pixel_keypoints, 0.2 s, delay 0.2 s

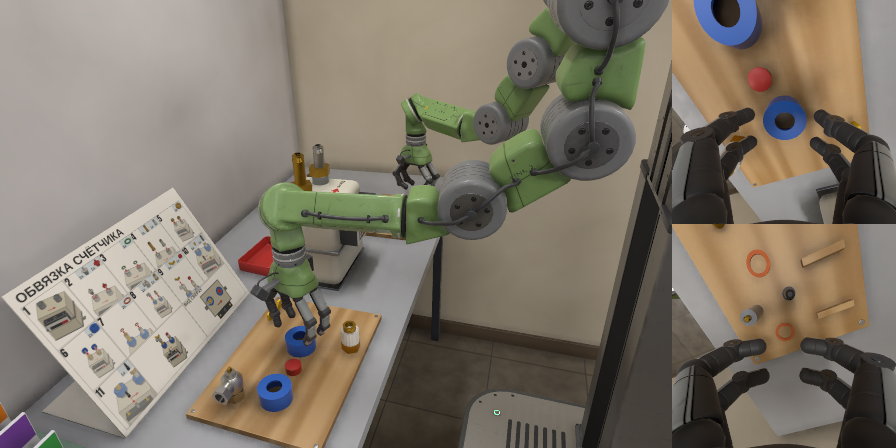R 249 -108 1515, 7 88 47, -75 -26 61, 33, tips 18 -25 130, 18 24 131, -18 24 130, -18 -24 131. L -72 195 937, 7 88 47, -73 -27 62, 65, tips 19 41 146, 18 -41 146, -18 -40 147, -18 40 147. Base. Camera 1370, -7 -88 -46

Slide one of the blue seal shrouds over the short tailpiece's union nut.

R578393500586450498570444502t500500500i500500500m500500500r500500500 L455572502446636503479664500t500500500i500500500m500501500r500500500 B500500500
